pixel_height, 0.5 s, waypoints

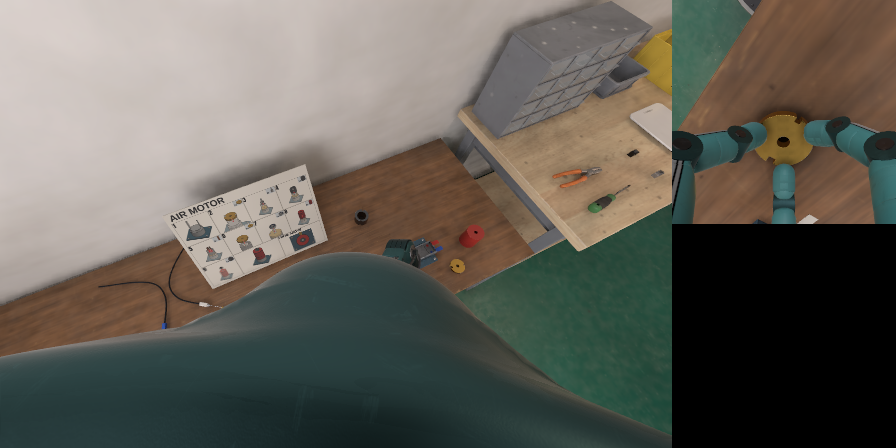R 206 925 201, 0 100 0, -56 0 83, 34, tips 0 -24 151, 23 13 151, -22 13 151. Base. Camera 948, 0 90 44, 100 0 0

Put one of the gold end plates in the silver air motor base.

R400292040500500500485t500506498i489494496m510494496 B500500500
